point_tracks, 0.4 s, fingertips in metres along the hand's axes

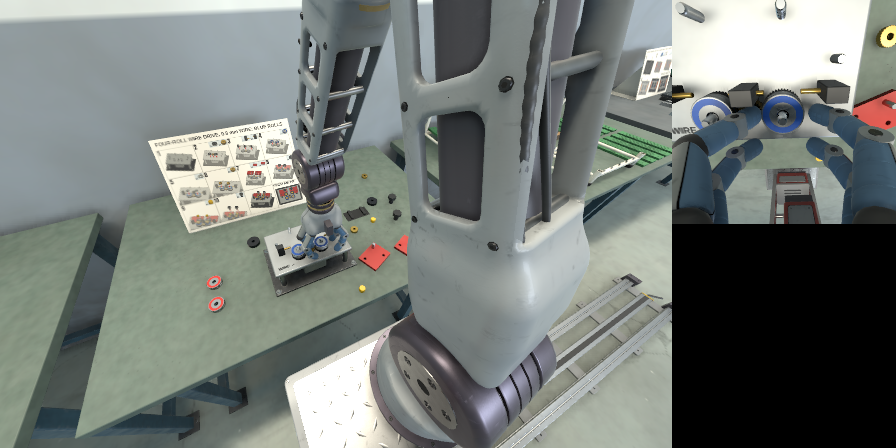R -33 58 602, 0 66 75, 91 -31 27, 43, tips 18 -28 145, 18 31 147, -18 30 146, -18 -30 146. Base. Head -24 48. Camera 593, 0 -67 -74
0: (320.4, 213.6, 0.512)
1: (311.6, 248.6, 0.594)
2: (333.3, 240.8, 0.611)
3 thumb: (0.018, -0.028, 0.145)
4 index: (0.018, 0.031, 0.147)
5 middle: (-0.018, 0.030, 0.146)
6 ring: (-0.018, -0.030, 0.146)
base: (0.000, 0.000, 0.000)
head: (-0.420, 0.836)

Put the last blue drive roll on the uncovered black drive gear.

0: (319.6, 207.5, 0.497)
1: (309.3, 244.8, 0.577)
2: (334.2, 236.0, 0.596)
3 thumb: (0.018, -0.034, 0.147)
6 ring: (-0.018, -0.030, 0.147)
head: (-0.423, 0.836)
